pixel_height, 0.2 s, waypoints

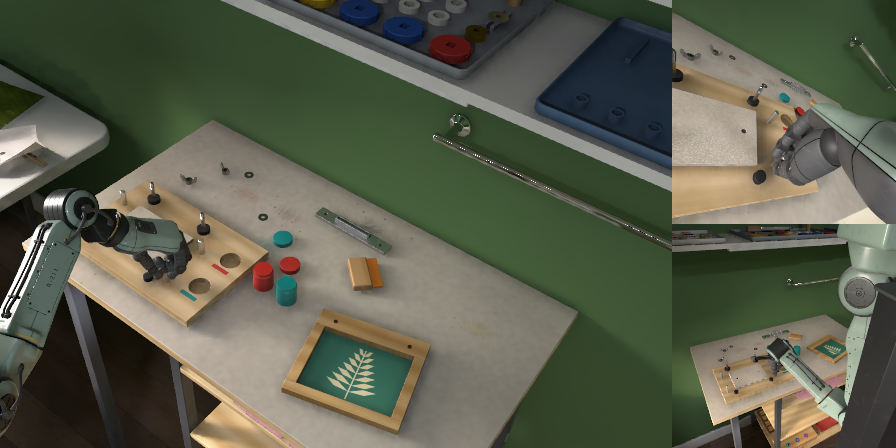R -281 1093 997, 7 100 3, 91 -7 40, 3, tips 20 44 149, 31 64 151, 8 67 150, -14 48 79. Base. Camera 1148, 4 69 72, 100 -5 0

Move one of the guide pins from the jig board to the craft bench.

R163266062500500500497t501510496i499495497m499496497r500500496 B500500500
